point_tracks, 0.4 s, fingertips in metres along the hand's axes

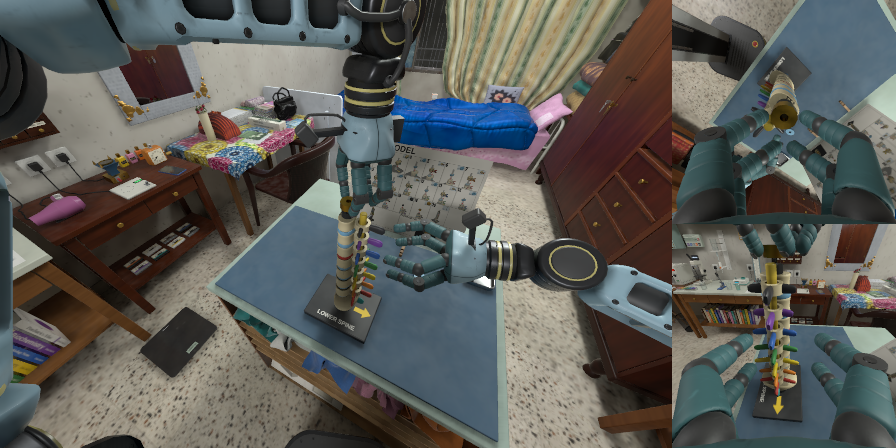R 113 48 408, -89 -4 46, 38 -64 67, 63, tips 19 -40 131, 19 40 131, -19 40 131, -19 -40 131. L 39 -41 365, 0 73 68, -26 -66 71, 31, tips 18 23 130, 19 -23 130, -19 -11 127, -19 11 127. Base. Camera 583, 0 -73 -68
0: (473.9, 257.0, 0.354)
1: (392.1, 267.1, 0.380)
2: (400.9, 234.3, 0.436)
3 thumb: (0.019, -0.040, 0.131)
4 index: (0.019, 0.040, 0.131)
5 middle: (-0.019, 0.040, 0.131)
6 ring: (-0.019, -0.040, 0.131)
10: (366.0, 120.9, 0.284)
11: (354.0, 189.0, 0.383)
12: (364.4, 207.0, 0.348)
13 thumb: (0.018, 0.023, 0.130)
14 index: (0.019, -0.023, 0.130)
15 middle: (-0.019, -0.011, 0.127)
16 ring: (-0.019, 0.011, 0.127)
base: (0.000, 0.000, 0.000)

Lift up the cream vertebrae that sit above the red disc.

0: (473.8, 256.9, 0.354)
1: (392.0, 267.2, 0.380)
2: (400.8, 234.1, 0.437)
4 index: (0.019, 0.041, 0.131)
5 middle: (-0.019, 0.041, 0.131)
6 ring: (-0.019, -0.041, 0.131)
10: (362.8, 119.6, 0.283)
11: (351.9, 184.4, 0.391)
12: (365.6, 210.9, 0.338)
13 thumb: (0.018, 0.040, 0.131)
14 index: (0.019, -0.040, 0.131)
15 middle: (-0.019, -0.039, 0.131)
16 ring: (-0.019, 0.039, 0.131)
